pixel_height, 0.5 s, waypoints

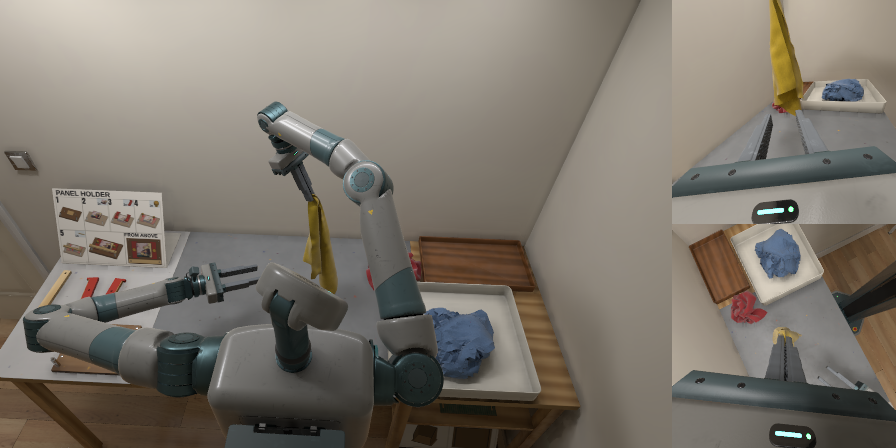R -65 859 988, 35 92 -15, -59 10 -80, 2. L -248 1136 910, 91 14 38, 38 0 -92, 44. Base. Camera 1349, 1 70 71, 100 -2 0

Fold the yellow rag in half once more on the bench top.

R309195491500500500498 L255273214 B500500500
